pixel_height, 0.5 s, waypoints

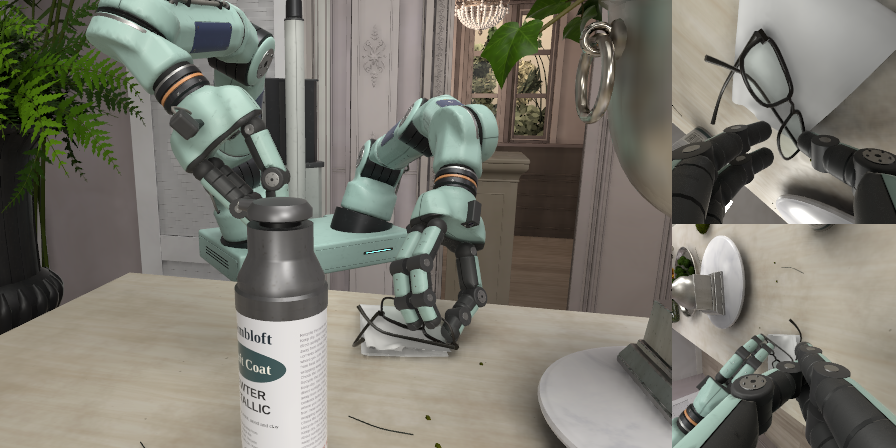R -55 130 608, 63 76 -13, -75 64 15, 0, tips 0 21 173, 15 21 191, -15 23 191. L 126 256 619, -21 77 -60, 78 50 37, 25, tips 0 26 177, 15 -22 178, -15 -22 178. Camera 294, 0 22 98, 100 0 0

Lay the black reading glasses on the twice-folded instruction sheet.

R287218165t500524480i500494499m500497499 L441285078500500500507t500503499i500496500m500496500
